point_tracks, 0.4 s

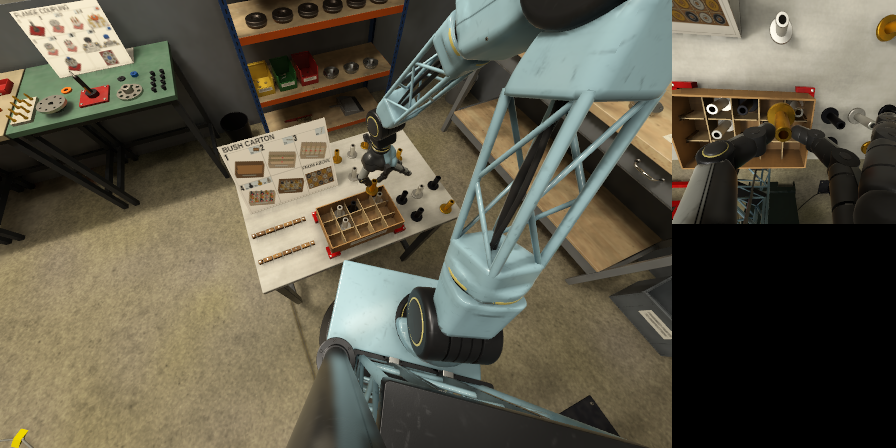R 149 -169 863, 5 40 91, 93 -36 11, 18, tips 0 -23 175, 30 120 162, 0 19 177, -30 126 156. Base. Head 13 65. Camera 887, 0 -43 -90
0: (377.5, 158.4, 0.754)
1: (369.3, 180.8, 0.861)
2: (378.2, 177.5, 0.865)
3: (0.000, -0.023, 0.175)
4: (0.030, 0.120, 0.162)
5: (0.000, 0.019, 0.177)
6: (-0.030, 0.126, 0.156)
base: (0.000, 0.000, 0.000)
head: (0.221, 1.130)

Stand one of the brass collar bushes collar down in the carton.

0: (370.5, 171.1, 0.786)
1: (365.1, 190.6, 0.895)
2: (370.3, 188.6, 0.897)
3: (0.000, -0.010, 0.170)
5: (0.000, 0.000, 0.170)
